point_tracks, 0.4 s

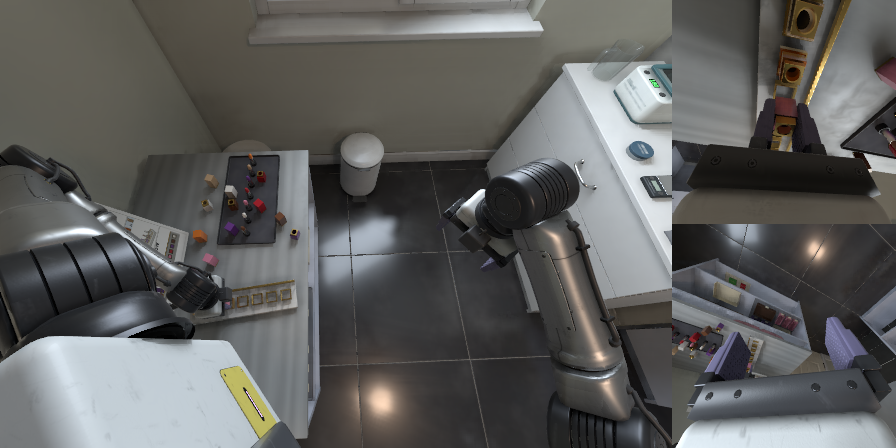R 241 31 504, 0 40 92, 65 70 -30, 94. L -312 212 756, 0 40 92, -16 -91 39, 23. Base. Camera 857, 0 -40 -92
0: (504.0, 211.4, 0.394)
1: (443.1, 218.4, 0.521)
2: (492.8, 263.2, 0.487)
10: (201.6, 293.2, 0.646)
11: (221.0, 292.4, 0.765)
12: (221.0, 308.5, 0.748)
base: (0.000, 0.000, 0.000)

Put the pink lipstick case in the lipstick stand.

0: (504.0, 211.2, 0.394)
1: (443.1, 218.3, 0.521)
2: (492.9, 263.1, 0.487)
10: (204.1, 294.3, 0.661)
11: (222.8, 295.0, 0.777)
12: (222.9, 307.3, 0.764)
